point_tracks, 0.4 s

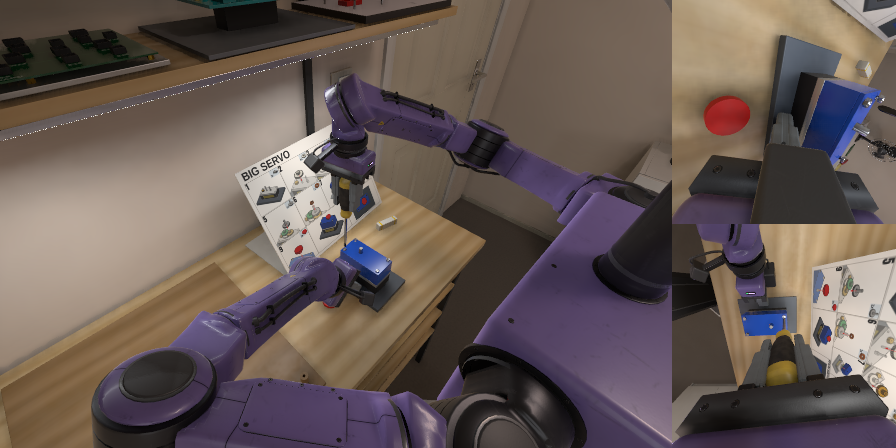R 23 -50 665, -1 73 68, -83 -39 41, 30. L 44 152 768, 42 24 87, 52 -85 -1, 0. Base. Camera 1523, 1 -73 -68
0: (347.5, 149.6, 0.584)
1: (355.6, 203.9, 0.655)
2: (336.0, 195.6, 0.676)
10: (332.2, 280.8, 0.663)
11: (355.1, 281.4, 0.768)
12: (350.8, 288.3, 0.768)
base: (0.000, 0.000, 0.000)

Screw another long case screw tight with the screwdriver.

0: (346.7, 154.1, 0.591)
1: (352.8, 206.7, 0.664)
2: (337.4, 199.6, 0.682)
10: (332.2, 281.6, 0.666)
11: (355.0, 282.4, 0.771)
12: (350.7, 289.2, 0.771)
base: (0.000, 0.000, -0.001)
